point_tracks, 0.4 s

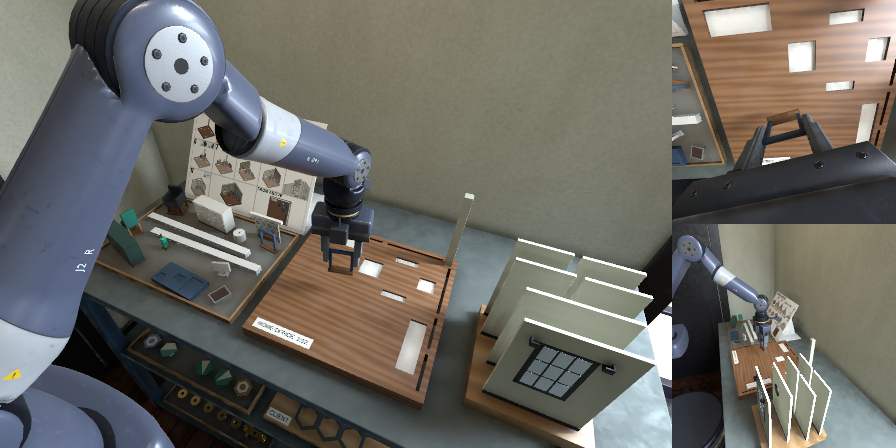R 11 69 734, -2 76 65, 98 15 -15, 52. Base. Camera 660, 1 -76 -65
0: (342.0, 210.6, 0.657)
1: (323.4, 253.5, 0.740)
2: (357.5, 259.1, 0.729)
base: (0.000, 0.000, 0.000)

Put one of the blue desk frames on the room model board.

0: (384.3, 222.6, 0.660)
1: (362.6, 262.7, 0.746)
2: (394.5, 271.2, 0.729)
